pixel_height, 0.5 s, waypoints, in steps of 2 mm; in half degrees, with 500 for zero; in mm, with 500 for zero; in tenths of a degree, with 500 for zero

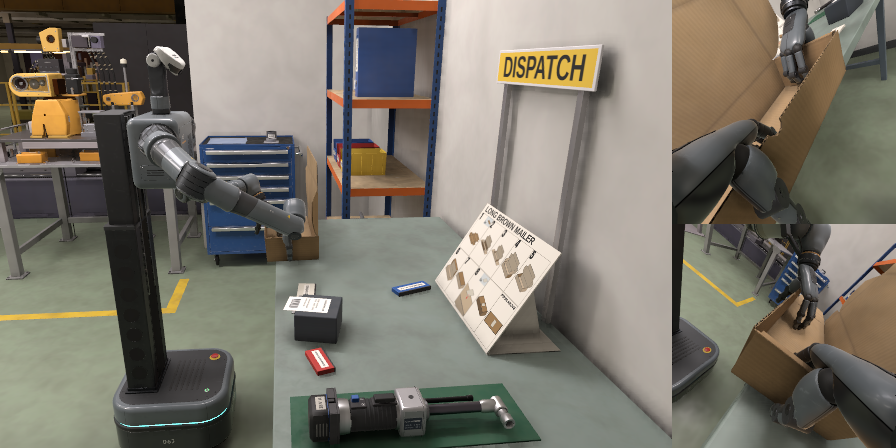R -160 650 1601, 0 100 0, -12 0 99, 36, tips 17 29 124, 27 81 125, 6 82 125, -16 80 121. L -263 654 1836, 0 100 -3, -91 1 42, 96, tips 17 13 122, 29 -106 123, 6 -107 125, -18 -107 121. Base. Camera 1522, 0 31 95, 100 -1 0

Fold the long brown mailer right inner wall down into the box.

R289252440500500500494t500506500i500500499m500499500r500501499 L267236427502499507492t500500500i500500500m500517503r500500500 B500500500
